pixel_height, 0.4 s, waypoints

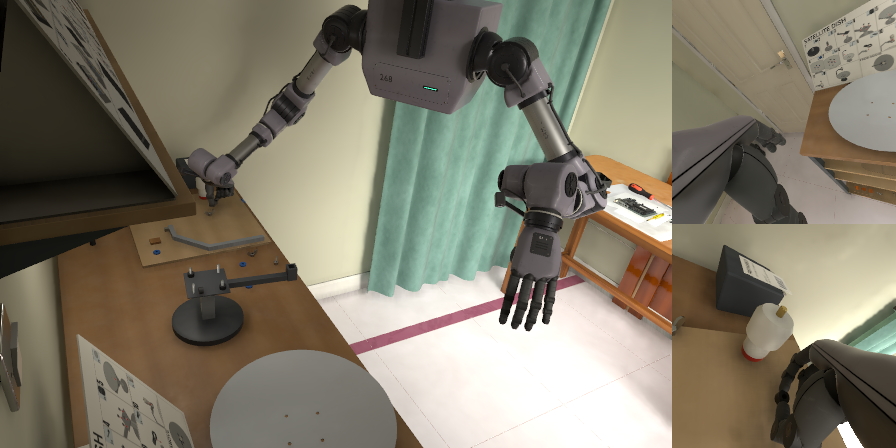R -331 837 1514, 0 100 0, 26 0 96, 3, tips 16 32 108, 22 57 109, 5 43 70, -11 40 62, -27 38 56. L 371 551 723, 0 100 0, 35 0 94, 96, tips 15 12 123, 26 -105 124, 5 -106 125, -16 -106 122, -40 -102 103. Base. Camera 857, 4 50 86, 100 -9 0

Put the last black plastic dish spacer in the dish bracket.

R216200075501442499497t501503499i500497499m500500496r500501497l500501497 L511299306 B500500500
